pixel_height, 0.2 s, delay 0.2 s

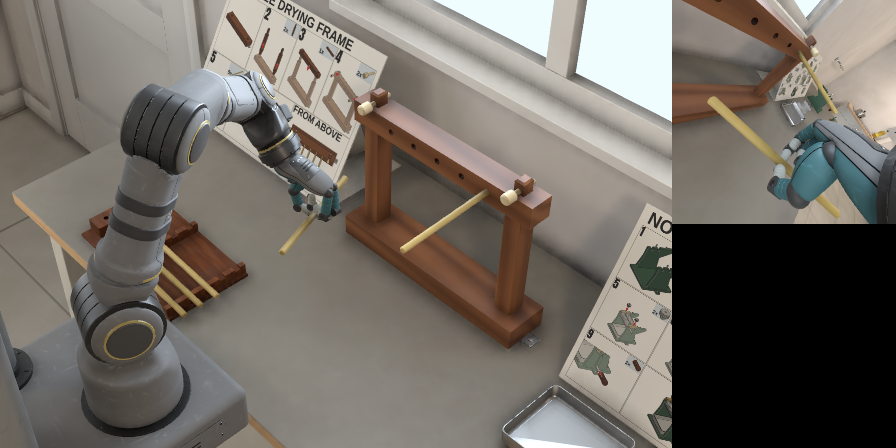R -50 1079 1216, -2 100 -6, 86 -1 -51, 1, tips 14 27 90, 16 45 92, 5 37 55. Base. Camera 1280, -1 67 75, 100 2 0

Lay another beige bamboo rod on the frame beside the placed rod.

R363220232499528490499t501503499i500496498m500500500 B500500500
